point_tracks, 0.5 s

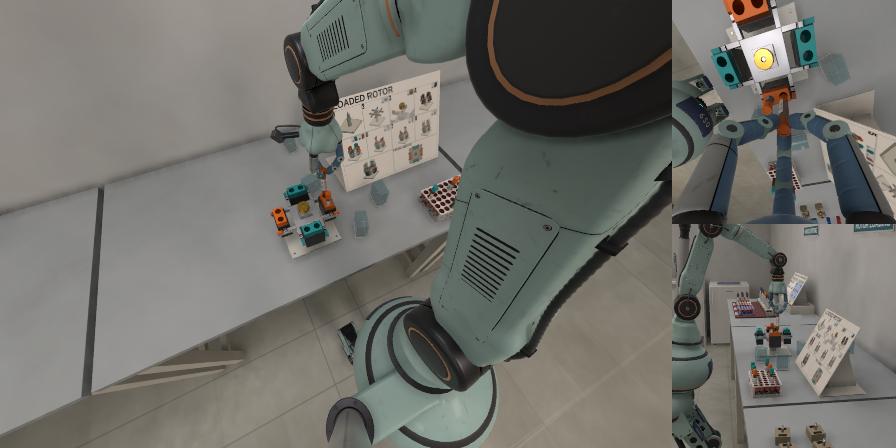R -33 -138 573, 1 49 87, 37 -81 45, 10, tips 0 -13 146, 12 7 146, -11 6 146. Base. Camera 665, 0 -50 -87
0: (318.8, 129.0, 0.468)
1: (319.7, 173.4, 0.566)
2: (324.5, 165.1, 0.580)
3: (0.000, -0.013, 0.146)
4: (0.012, 0.007, 0.146)
5: (-0.011, 0.006, 0.146)
base: (0.000, 0.000, 0.000)

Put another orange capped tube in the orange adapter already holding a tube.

0: (318.8, 130.2, 0.471)
1: (320.2, 172.9, 0.570)
2: (323.3, 167.4, 0.580)
3: (0.000, -0.001, 0.140)
4: (-0.002, -0.001, 0.138)
5: (0.004, -0.004, 0.136)
